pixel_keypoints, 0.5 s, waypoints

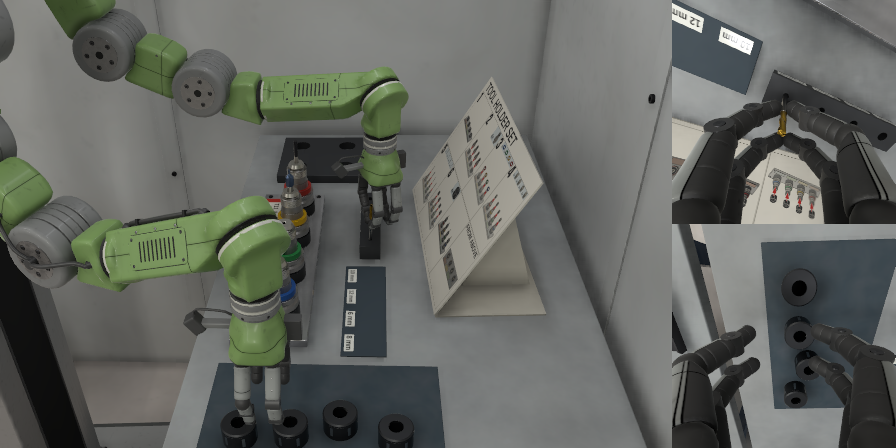R -90 223 924, 3 83 56, 5 -56 83, 52, tips 18 -34 147, 18 34 147, -18 34 147, -18 -34 147. L 82 -11 1342, 2 83 55, -33 -51 79, 2, tips 18 9 146, 18 -10 147, -18 -7 146, -18 6 147. Base. Camera 812, -3 -83 -55

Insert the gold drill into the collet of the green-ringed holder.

R422650500427786498434720502t500500500i500500500m500500500r500499500 L542369476539453476542458479t500489495i500516493m500513493r500487493 B500500500
